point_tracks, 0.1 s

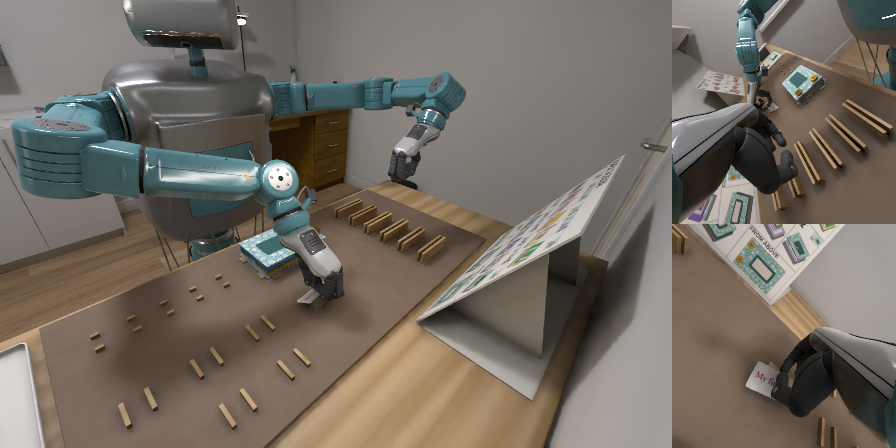R -28 134 566, -4 85 52, 71 39 -59, 0, tips 18 38 105, 19 54 107, 6 45 65. L 160 -101 738, -3 86 51, 70 -35 63, 2, tips 18 -35 106, 18 -59 108, 6 -44 74. Base. Camera 1230, 4 -86 -52
0: (321.1, 242.0, 0.503)
1: (316.4, 292.2, 0.571)
2: (323.7, 297.9, 0.560)
3: (0.018, 0.038, 0.105)
4: (0.019, 0.054, 0.107)
5: (0.006, 0.045, 0.065)
10: (408.7, 131.3, 0.677)
11: (403.5, 180.1, 0.745)
12: (398.4, 182.5, 0.732)
13: (0.018, -0.035, 0.106)
14: (0.018, -0.059, 0.108)
15: (0.006, -0.044, 0.074)
base: (0.000, 0.000, 0.000)

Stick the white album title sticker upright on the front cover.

0: (321.0, 242.8, 0.504)
1: (316.4, 292.9, 0.572)
2: (323.7, 298.6, 0.561)
3: (0.018, 0.040, 0.104)
4: (0.019, 0.051, 0.105)
10: (408.8, 131.3, 0.677)
11: (403.6, 180.1, 0.745)
12: (398.5, 182.5, 0.732)
14: (0.018, -0.060, 0.108)
